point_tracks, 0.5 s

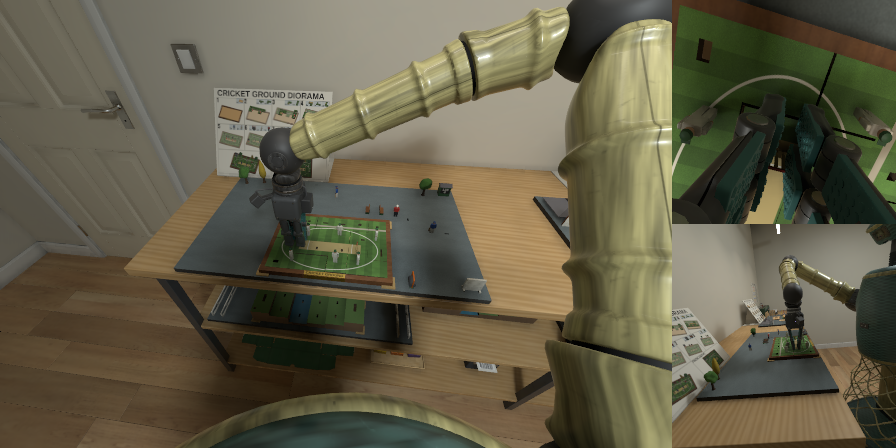R -101 33 645, 0 74 67, 13 -66 74, 12. Base. Head -7 42. Camera 511, 0 -74 -67
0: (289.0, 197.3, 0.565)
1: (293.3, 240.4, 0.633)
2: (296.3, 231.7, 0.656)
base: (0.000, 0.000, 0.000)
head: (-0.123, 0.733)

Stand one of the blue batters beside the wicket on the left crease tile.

0: (288.7, 196.7, 0.564)
1: (292.3, 242.1, 0.627)
2: (296.8, 229.1, 0.661)
head: (-0.121, 0.733)
